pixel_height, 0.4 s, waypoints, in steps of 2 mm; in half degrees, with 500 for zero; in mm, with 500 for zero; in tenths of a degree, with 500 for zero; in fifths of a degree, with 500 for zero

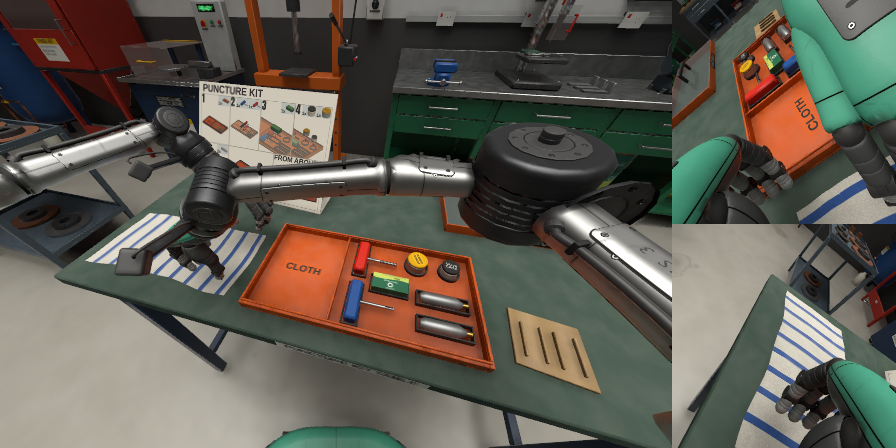R -244 349 244, 0 100 0, -92 0 39, 45, tips 15 16 124, 21 76 125, 4 77 125, -12 77 122, -28 79 109. L -202 350 373, 0 100 1, -97 0 22, 46, tips 15 -15 125, 21 -77 125, 4 -77 125, -13 -77 122, -28 -81 109. Base. Head 0 34. Camera 1264, 0 69 72, 100 0 0

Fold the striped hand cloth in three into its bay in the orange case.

R216282432501498500501t500500500i500502500m500502500r500501500l500499500 L252236432499497498499t500499500i500499500m500500500r500499499l500501500 B500500500 E500499
